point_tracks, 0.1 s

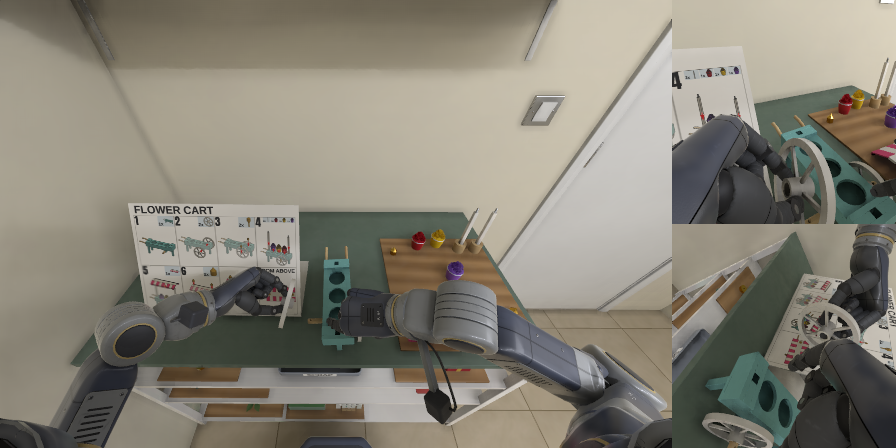R 46 198 473, 3 37 93, -100 -3 4, 72, tips 15 -12 123, 15 106 124, 7 43 74, -10 40 66, -21 39 60. L -113 157 487, 68 51 53, -16 80 -57, 7, tips 16 -30 124, 16 -60 125, 7 -45 63, -10 -43 56, -22 -42 51. Base. Head 0 41. Camera 608, 0 -75 -66
0: (362.6, 322.5, 0.361)
1: (380.8, 322.4, 0.471)
2: (335.0, 320.0, 0.475)
3: (0.015, -0.012, 0.123)
4: (0.015, 0.106, 0.124)
5: (0.007, 0.043, 0.074)
6: (-0.010, 0.040, 0.066)
7: (-0.021, 0.039, 0.060)
10: (227.4, 276.2, 0.424)
11: (278.8, 305.3, 0.479)
12: (282.6, 292.6, 0.494)
13: (0.016, -0.030, 0.124)
14: (0.016, -0.060, 0.125)
15: (0.007, -0.045, 0.063)
16: (-0.010, -0.043, 0.056)
17: (-0.022, -0.042, 0.051)
base: (0.000, 0.000, 0.000)
head: (0.000, 0.722)

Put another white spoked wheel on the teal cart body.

0: (357.3, 325.6, 0.363)
1: (376.0, 323.4, 0.474)
2: (330.6, 321.8, 0.477)
3: (0.015, -0.013, 0.123)
4: (0.016, 0.105, 0.124)
6: (-0.010, 0.040, 0.065)
7: (-0.022, 0.039, 0.059)
10: (223.6, 282.2, 0.425)
11: (277.9, 306.6, 0.482)
12: (280.5, 296.9, 0.493)
13: (0.017, -0.044, 0.120)
14: (0.018, -0.047, 0.121)
15: (0.006, -0.044, 0.063)
17: (-0.021, -0.041, 0.052)
